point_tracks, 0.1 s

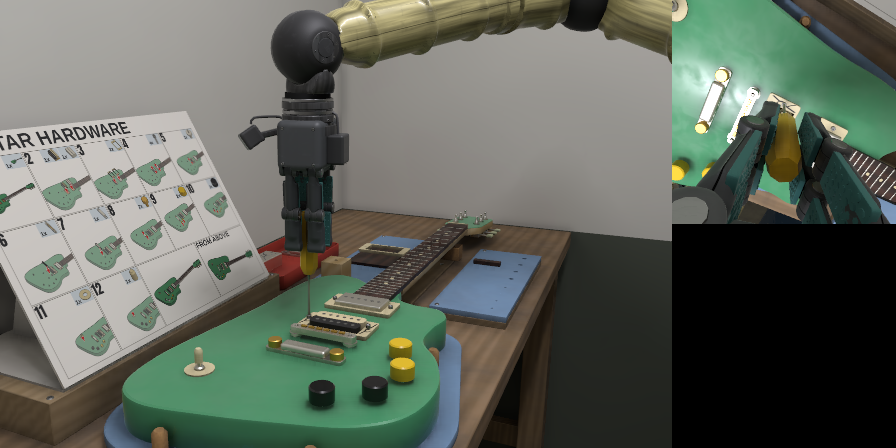R -35 13 833, 0 97 25, 26 -24 94, 20. Base. Camera 379, 0 -97 -24
0: (307.1, 139.7, 0.803)
1: (303.0, 237.5, 0.814)
2: (312.4, 229.6, 0.852)
base: (0.000, 0.000, 0.000)

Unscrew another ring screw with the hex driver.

0: (307.1, 140.4, 0.804)
1: (309.1, 236.1, 0.824)
2: (307.1, 232.1, 0.843)
